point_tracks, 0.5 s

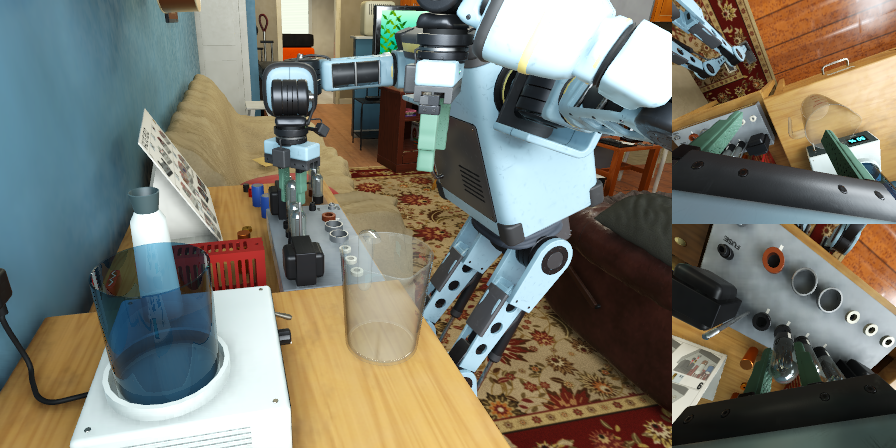R -92 -58 988, -1 91 40, 84 23 -49, 29. L 135 -103 644, -2 91 41, -34 38 -86, 110. Base. Camera 496, 1 -92 -40
0: (290.5, 140.9, 0.939)
1: (283.2, 193.9, 1.000)
2: (301.5, 198.4, 0.975)
10: (441.2, 58.6, 0.595)
11: (424.0, 161.7, 0.588)
12: (438.5, 139.3, 0.700)
base: (0.000, 0.000, 0.000)

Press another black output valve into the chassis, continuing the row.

0: (290.7, 148.0, 0.946)
1: (284.5, 200.5, 1.005)
2: (300.5, 204.6, 0.984)
10: (441.3, 58.6, 0.595)
11: (424.0, 161.7, 0.588)
12: (438.6, 139.2, 0.700)
